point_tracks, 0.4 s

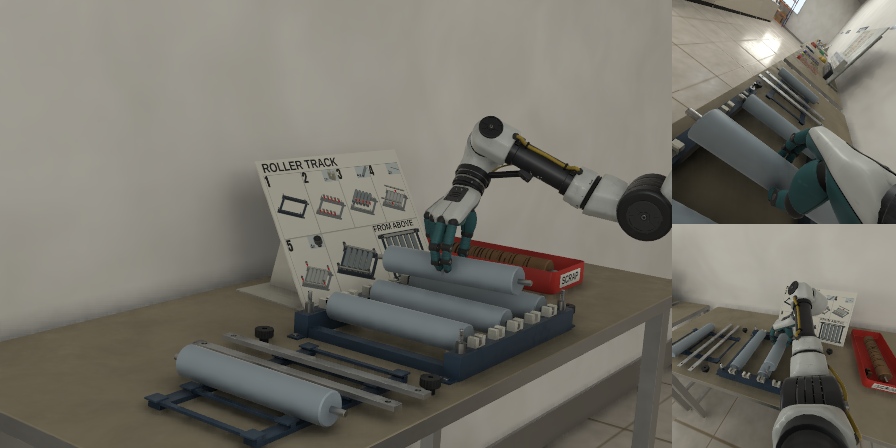R 209 69 1820, -8 98 16, -61 8 -79, 41, tips 15 19 124, 23 75 125, 6 75 125, -10 42 56, -22 42 51. Base. Camera 532, 5 -98 -19
0: (457.7, 195.1, 1.801)
1: (460.1, 259.5, 1.844)
2: (442.4, 263.3, 1.796)
3: (0.015, 0.019, 0.124)
4: (0.023, 0.075, 0.125)
5: (0.006, 0.075, 0.125)
6: (-0.010, 0.042, 0.056)
7: (-0.022, 0.042, 0.051)
base: (0.000, 0.000, 0.000)

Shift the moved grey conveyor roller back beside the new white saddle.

0: (465.8, 199.0, 1.826)
1: (466.0, 262.8, 1.863)
2: (452.9, 265.7, 1.827)
3: (0.018, 0.055, 0.113)
4: (0.022, 0.059, 0.121)
5: (0.006, 0.058, 0.120)
6: (-0.011, 0.043, 0.056)
